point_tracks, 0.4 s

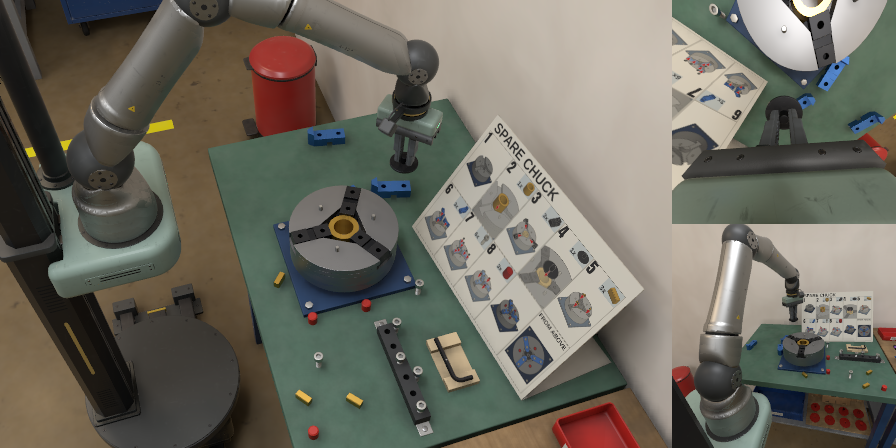R 133 -131 1350, -1 63 78, -89 -36 28, 13. Base. Camera 1140, 1 -63 -78
0: (409.4, 108.4, 1.257)
1: (411.6, 158.2, 1.345)
2: (395.9, 152.6, 1.355)
base: (0.000, 0.000, 0.000)

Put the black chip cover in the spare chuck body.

0: (366.0, 143.4, 1.217)
1: (368.0, 191.2, 1.307)
2: (358.2, 187.4, 1.313)
